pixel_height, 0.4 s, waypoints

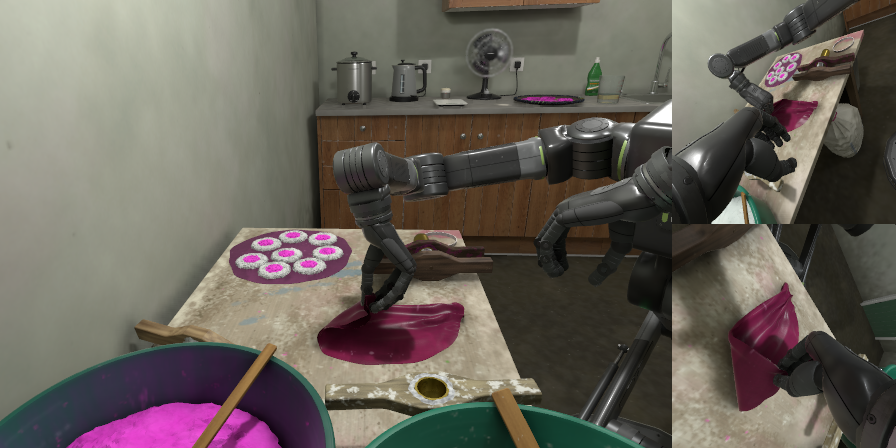R 51 395 656, -40 90 -20, 91 41 0, 0, tips 16 37 125, 22 51 126, 4 48 126, -12 47 122, -27 49 109. L 306 275 522, -4 100 7, 70 8 -71, 27, tips 15 -26 125, 21 -68 126, 4 -67 125, -12 -68 121, -27 -70 109. Camera 476, -1 36 93, 100 3 0

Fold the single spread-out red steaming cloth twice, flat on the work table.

R407299070508466508500t500511497i499492497m500496498r500500500l500500500 L578268201500500500499t500500500m500500500r500501500l500500500
